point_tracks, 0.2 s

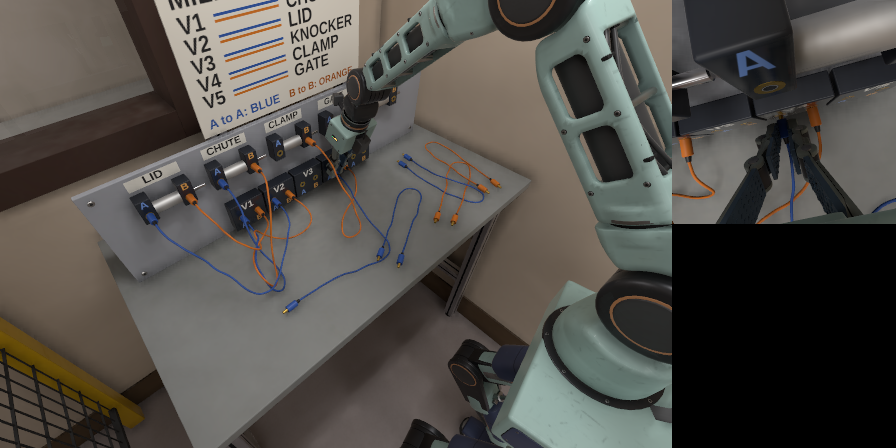R -1 -147 892, -23 43 88, 76 -49 43, 12. Camera 1420, -4 -69 -72
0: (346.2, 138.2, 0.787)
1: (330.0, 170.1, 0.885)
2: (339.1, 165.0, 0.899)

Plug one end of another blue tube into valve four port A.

0: (342.5, 135.2, 0.792)
1: (328.2, 165.8, 0.893)
2: (333.9, 162.6, 0.902)
